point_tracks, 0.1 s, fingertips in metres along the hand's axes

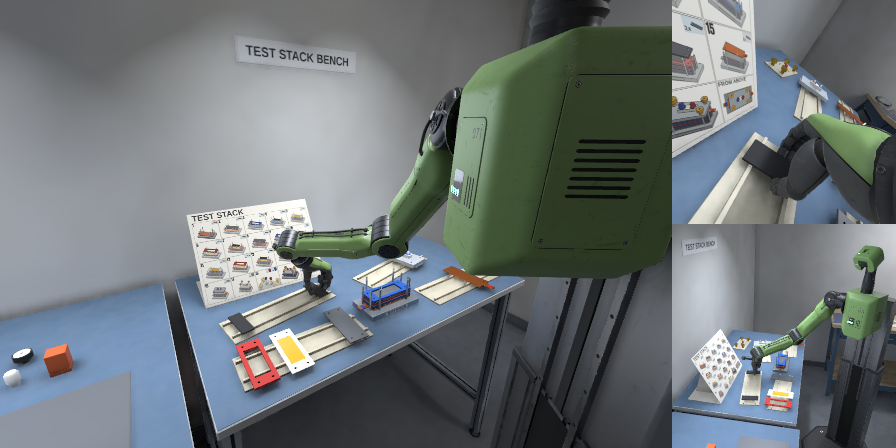R -62 214 1011, 0 94 34, 75 -23 62, 32, tips 15 23 124, 23 70 126, 6 70 125, -10 41 60. Base. Camera 559, 1 -95 -32
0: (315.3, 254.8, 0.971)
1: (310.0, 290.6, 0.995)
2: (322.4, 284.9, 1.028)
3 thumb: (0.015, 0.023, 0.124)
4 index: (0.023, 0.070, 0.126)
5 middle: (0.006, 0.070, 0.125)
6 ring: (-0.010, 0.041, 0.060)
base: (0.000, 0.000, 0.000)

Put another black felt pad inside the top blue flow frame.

0: (314.8, 250.9, 0.964)
1: (311.8, 286.1, 0.994)
2: (320.5, 281.9, 1.018)
3 thumb: (0.016, 0.034, 0.122)
4 index: (0.023, 0.064, 0.124)
5 middle: (0.006, 0.064, 0.123)
6 ring: (-0.010, 0.041, 0.058)
